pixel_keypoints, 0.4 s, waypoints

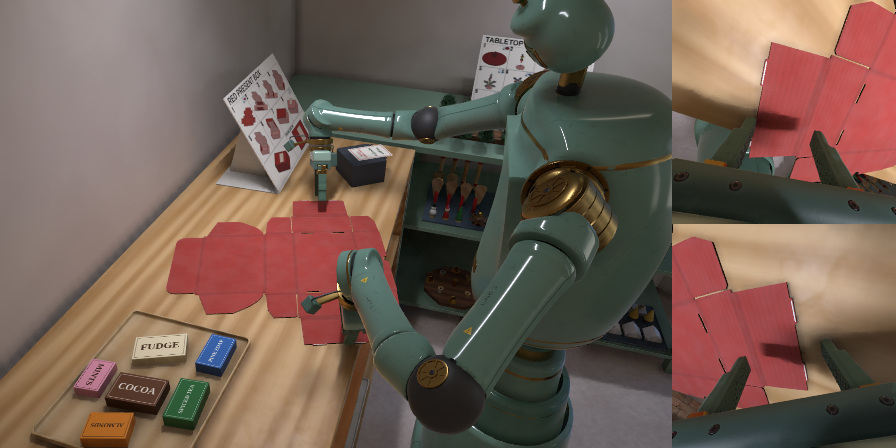R -43 -82 1476, 0 98 20, -13 -20 97, 83. L 23 195 1066, -9 55 83, -10 -84 54, 64. Base. Camera 1597, 5 -82 -56

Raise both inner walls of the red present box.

R487408455488485479484450487 L510577550503606546511678496 B500500500
